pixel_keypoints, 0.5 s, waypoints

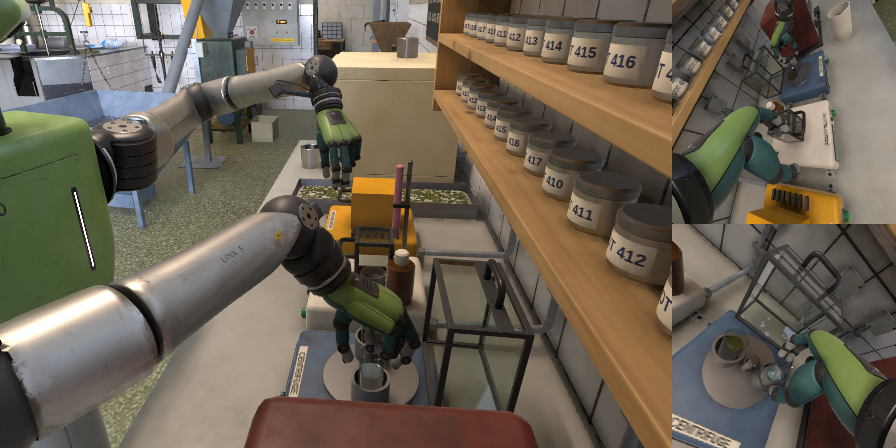R 49 176 626, 0 91 42, 100 2 -4, 48, tips 15 15 124, 24 78 126, 6 78 125, -10 41 65, -22 40 58. L -7 -97 963, 0 91 42, -38 -39 84, 54, tips 15 -12 125, 23 -81 125, 7 -81 126, -10 -40 66, -21 -39 60. Camera 577, 0 -90 -43

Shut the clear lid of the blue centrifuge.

R529517465515642469563637463t500500500i500501500m500501500r500500500l500499502 L495343500488420503502438497t500500500m500500500r500500499l500500500
